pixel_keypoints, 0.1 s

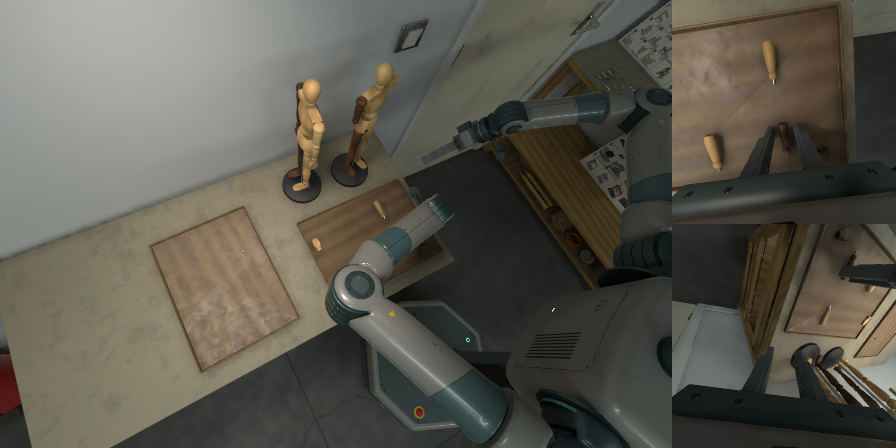R 305 -216 1090, -66 29 70, -61 34 -71, 37. L 212 46 1091, -16 30 94, 87 -41 28, 36. Base. Camera 1028, 14 -35 -93

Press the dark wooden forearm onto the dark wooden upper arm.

R626375500 L577505508570515507556526507 B500500500
